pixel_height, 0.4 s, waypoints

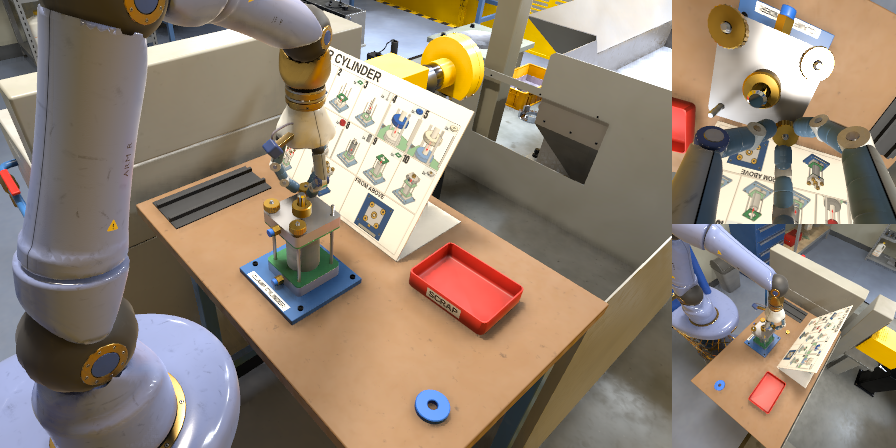R -36 480 684, 0 100 0, -51 0 86, 20, tips 0 -17 145, 17 10 145, -15 8 145. Base. Camera 646, 2 64 77, 100 -3 0

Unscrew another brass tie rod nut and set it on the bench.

R306184167500415500485t500517491i475485483m526487483 B500500500
